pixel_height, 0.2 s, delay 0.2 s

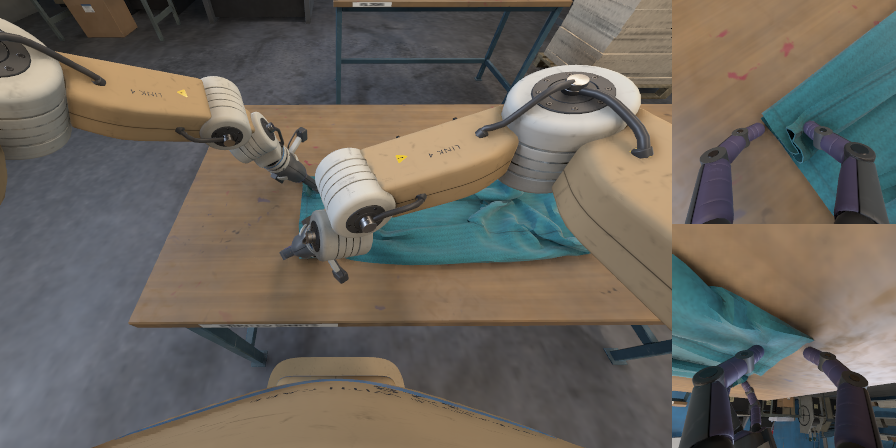R -69 465 288, -32 83 46, -82 1 -58, 46, tips 0 -32 146, 0 31 147. L -75 464 464, 29 86 41, 82 -1 -57, 45, tips 0 31 146, 0 -31 147. Base. Head 0 54. Camera 482, 0 81 59, 100 0 0

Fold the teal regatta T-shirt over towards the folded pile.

R303241016500500500491t500504500i500495500 L306183015500500501491t500496501i500505500 E500500
